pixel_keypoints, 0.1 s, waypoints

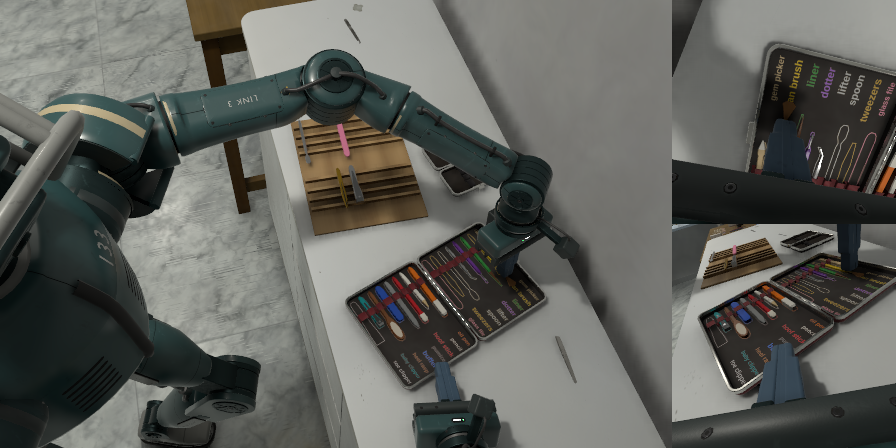R 159 221 961, -5 -57 82, 100 -4 3, 0. L 278 72 1060, 6 62 78, -84 45 -29, 0. Base. Camera 1747, 1 -53 -85

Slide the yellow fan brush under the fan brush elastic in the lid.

R620821503596722503612721504 L693520485675591486684581486 B500500500
